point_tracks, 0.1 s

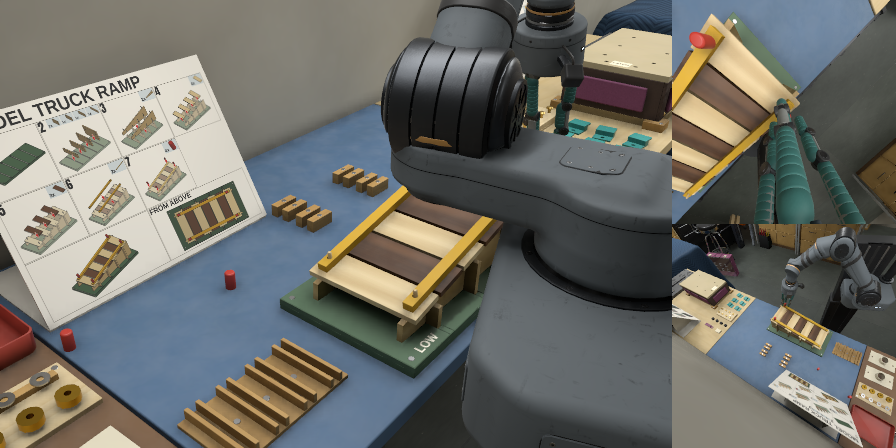R 318 -125 1050, 13 77 62, 64 -54 55, 34. Base. Camera 572, 0 -87 -50
0: (544.6, 72.4, 0.975)
1: (531.2, 151.1, 1.035)
2: (547.6, 134.4, 1.065)
base: (0.000, 0.000, 0.000)

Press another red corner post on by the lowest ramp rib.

0: (535.2, 58.1, 0.957)
1: (522.3, 139.4, 1.015)
2: (539.3, 122.9, 1.045)
